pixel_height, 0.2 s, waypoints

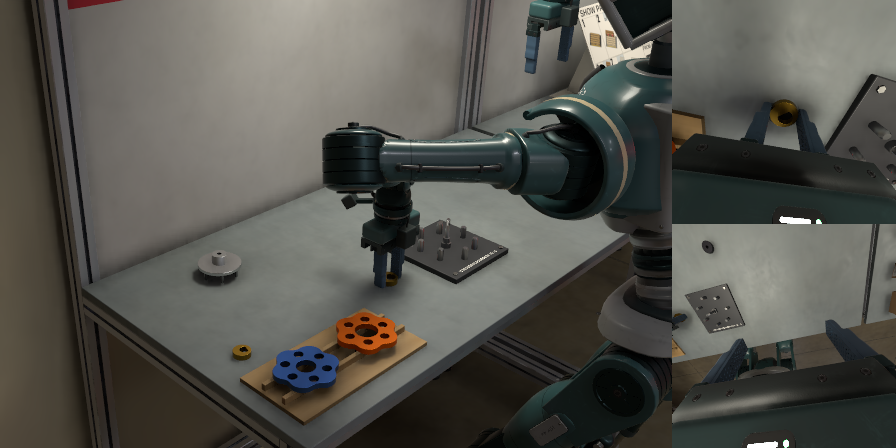R 432 486 1647, 1 100 0, 70 0 72, 110. L 117 805 1338, 0 100 0, 67 0 75, 36. Base. Camera 818, 1 46 89, 100 -3 0

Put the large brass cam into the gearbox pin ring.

L387272018500500500464 B500500500
